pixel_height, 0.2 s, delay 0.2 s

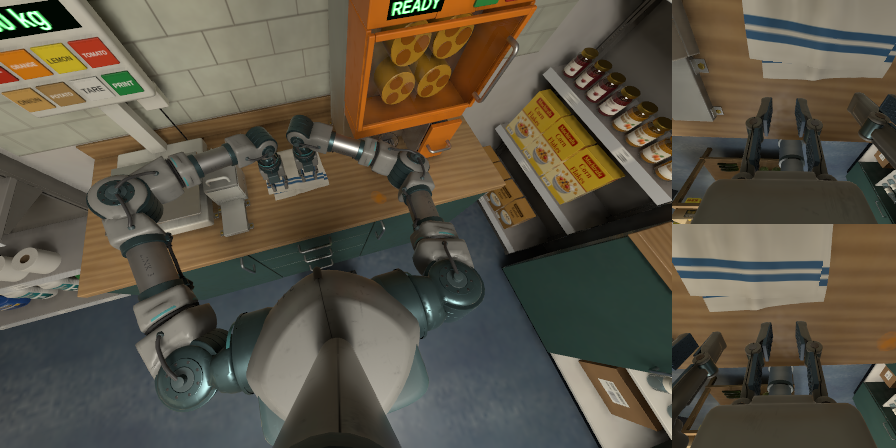R -98 705 459, 0 100 0, 96 0 26, 30. L -202 704 419, 0 100 0, 96 0 28, 30. Base. Head -16 69. Camera 808, 0 93 36, 100 0 0

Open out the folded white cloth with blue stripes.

R310186033500499500497 L283194033500500500499 B500500500
